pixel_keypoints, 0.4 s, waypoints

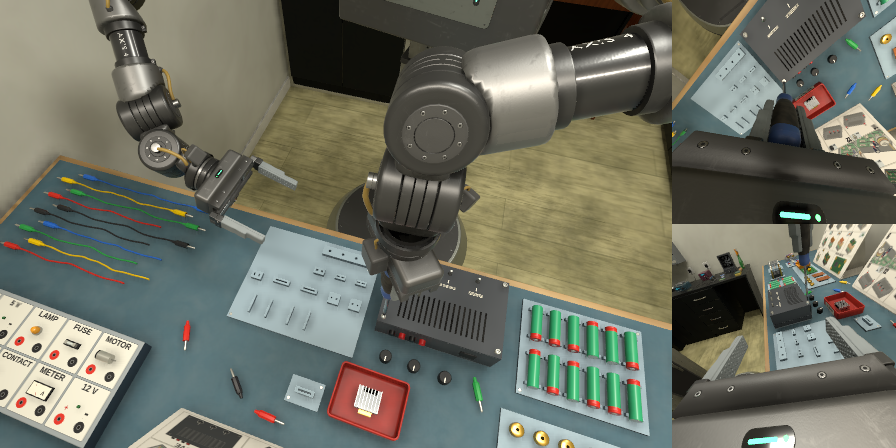R -106 -26 666, 89 45 0, -40 79 -47, 110. L 79 77 532, 2 53 85, 31 80 -50, 29. Base. Camera 719, -2 -53 -85

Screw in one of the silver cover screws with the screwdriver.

R377429500 L566519506558593519552573491 B500500500
